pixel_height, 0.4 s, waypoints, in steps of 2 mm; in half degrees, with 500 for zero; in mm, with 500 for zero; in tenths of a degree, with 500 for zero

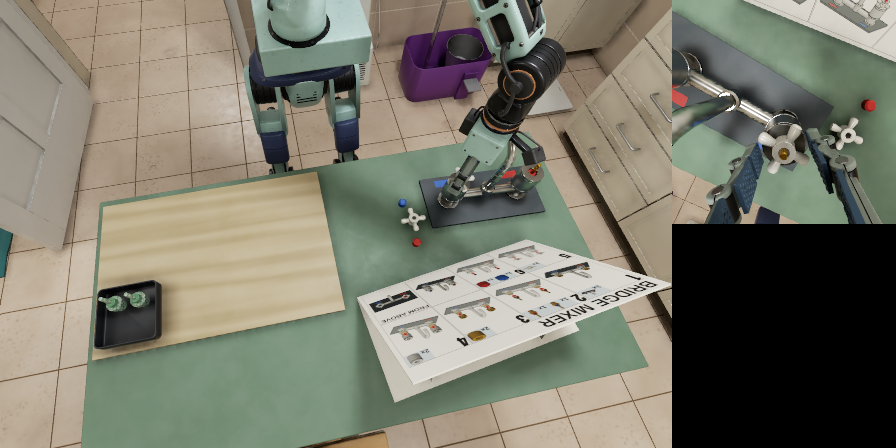R 275 640 387, 0 100 0, -58 0 -81, 52. Base. Camera 1639, 1 92 40, 100 -1 0

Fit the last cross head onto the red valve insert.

R467164526500499500503 B500500500
